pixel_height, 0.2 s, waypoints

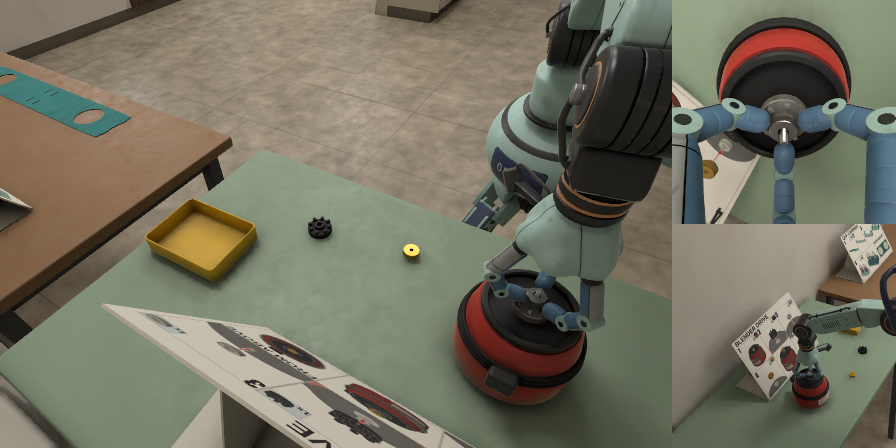R 220 405 269, 0 100 0, 99 0 -16, 26, tips 0 -21 133, 19 10 133, -18 11 133. Camera 537, -3 71 70, 100 4 0

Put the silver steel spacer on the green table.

R534299131500500500499t500502500i498499500m502499500
